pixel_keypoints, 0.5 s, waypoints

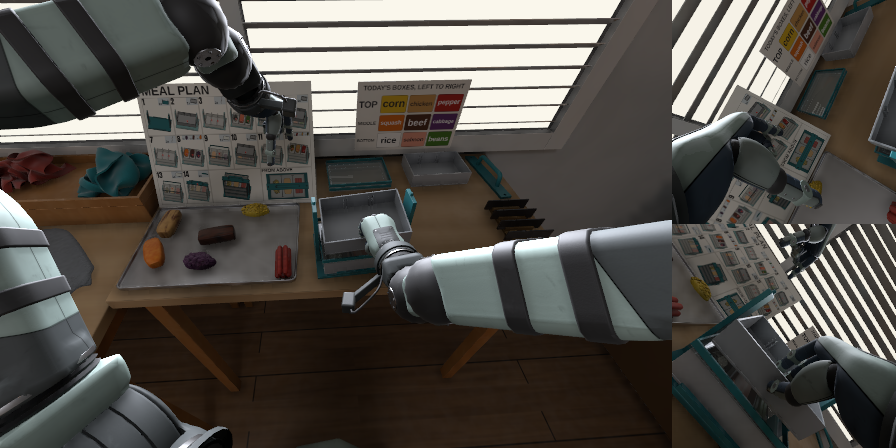R 61 30 537, -4 19 98, -21 -96 18, 0, tips 12 32 104, 20 44 105, 1 42 105, -8 36 47. L -105 -148 537, -1 70 72, -26 69 -68, 56, tips 12 8 104, 12 -86 105, 5 -37 62, -8 -34 55. Base. Head 21 46. Camera 514, 0 -69 -72

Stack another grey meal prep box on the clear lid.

R542511519531536514528521514t501513495i498493497m503492495r500500500 L435285499437399503452371496t500500500i500500500m500500500r500500500 B500500500 E500500
